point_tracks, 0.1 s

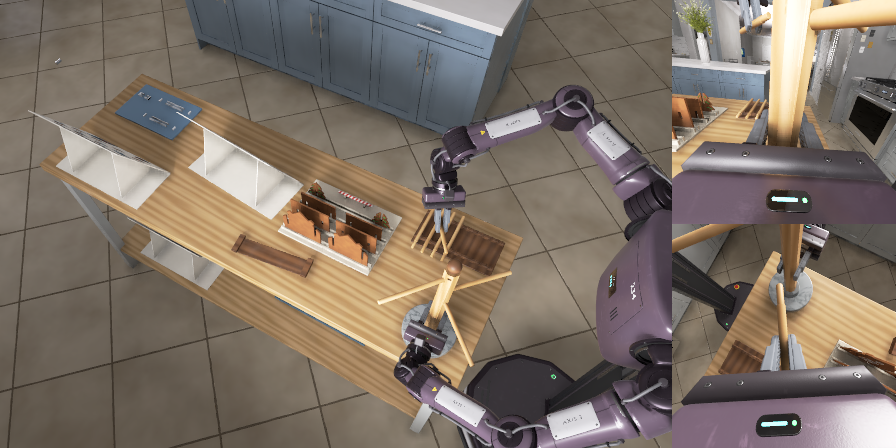R 302 10 1439, 4 87 49, -100 6 -1, 11. L 294 245 1453, 46 -75 47, 89 38 -26, 38. Base. Camera 2375, -2 -54 -84
0: (443.1, 188.3, 1.381)
1: (445.9, 226.0, 1.439)
2: (435.1, 226.7, 1.439)
10: (421.0, 343.7, 1.397)
11: (446.4, 312.1, 1.445)
12: (427.6, 303.5, 1.460)
base: (0.000, 0.000, 0.000)

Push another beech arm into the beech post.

0: (432.2, 190.8, 1.342)
1: (436.2, 228.8, 1.402)
2: (429.2, 230.1, 1.400)
10: (421.2, 344.0, 1.397)
11: (445.0, 311.7, 1.447)
12: (429.4, 304.6, 1.460)
